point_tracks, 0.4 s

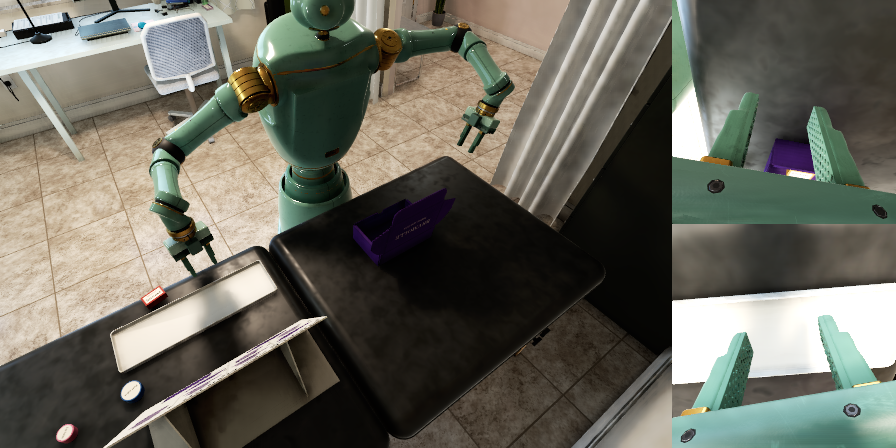R -374 118 1011, 16 77 62, 74 -51 44, 53. L 457 -274 1258, -30 78 56, 54 62 -57, 40. Base. Camera 1578, -2 -67 -74
0: (184.1, 232.8, 0.936)
1: (190.4, 272.1, 0.995)
2: (213.7, 257.5, 1.027)
10: (483.3, 112.4, 1.192)
11: (471.8, 149.1, 1.241)
12: (458.9, 140.7, 1.276)
base: (0.000, 0.000, 0.000)

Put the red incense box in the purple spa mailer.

0: (140.1, 243.4, 0.926)
1: (149.4, 282.6, 0.984)
2: (173.7, 266.9, 1.018)
10: (483.3, 112.5, 1.191)
11: (471.8, 149.2, 1.241)
12: (458.9, 140.7, 1.276)
